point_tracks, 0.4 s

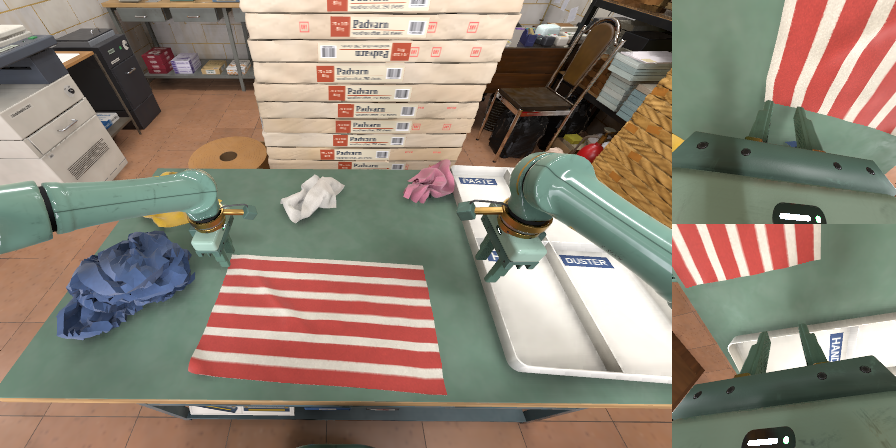R 294 81 532, 0 67 74, 1 -74 67, 40. L -264 77 665, 0 67 74, -1 74 -67, 30. Base. Head 0 48. Camera 1408, 0 -67 -74
0: (516.7, 223.5, 0.443)
1: (492.2, 278.3, 0.512)
2: (480.9, 252.0, 0.553)
10: (209.5, 221.5, 0.576)
11: (223.3, 263.3, 0.649)
12: (228.9, 246.3, 0.682)
base: (0.000, 0.000, 0.000)
head: (0.001, 0.836)

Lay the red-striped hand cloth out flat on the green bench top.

0: (516.5, 223.6, 0.443)
1: (492.1, 278.4, 0.513)
2: (480.9, 252.0, 0.553)
10: (201.6, 214.8, 0.561)
11: (216.6, 258.4, 0.634)
12: (222.7, 241.3, 0.667)
head: (0.000, 0.836)
